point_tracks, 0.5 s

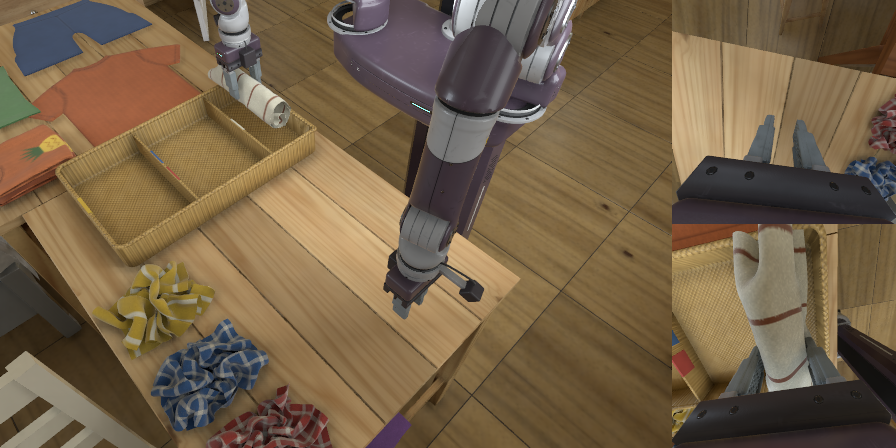R -221 -335 1113, 0 61 79, 72 -55 42, 56. L 125 137 787, 0 61 79, -73 55 -42, 28. Base. Camera 831, -1 -61 -79
0: (235.7, 40.3, 1.018)
1: (231.7, 92.5, 1.097)
2: (256.8, 79.3, 1.129)
10: (417.0, 264.4, 0.693)
11: (398.0, 310.7, 0.777)
12: (416.4, 293.4, 0.797)
base: (0.000, 0.000, 0.000)

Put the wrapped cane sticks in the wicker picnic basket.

0: (239.5, 56.8, 1.048)
1: (236.5, 105.9, 1.129)
2: (258.8, 93.7, 1.158)
10: (417.0, 264.4, 0.692)
11: (397.9, 310.6, 0.777)
12: (416.3, 293.4, 0.797)
